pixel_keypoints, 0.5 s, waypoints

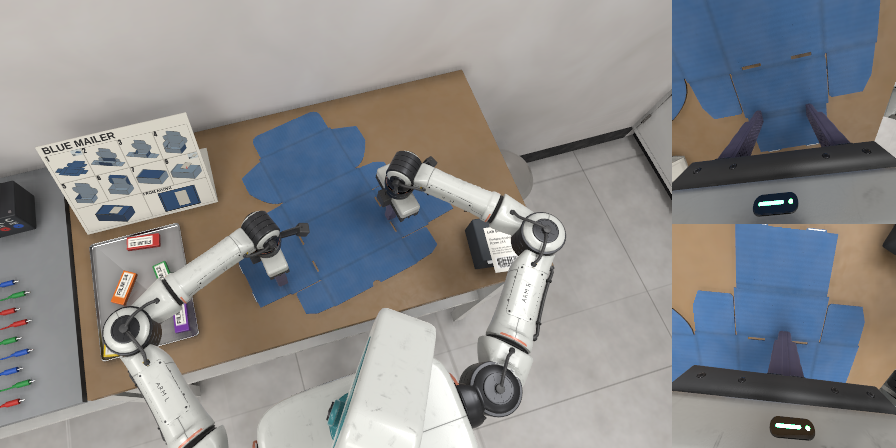R 143 -26 1264, 0 35 94, 43 85 -32, 0. L -151 104 1210, 0 36 93, 43 84 -32, 80. Base. Camera 1181, 1 -37 -93

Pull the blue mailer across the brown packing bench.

R543483490538504490540515490 L410549499423595500412545499 B500500500
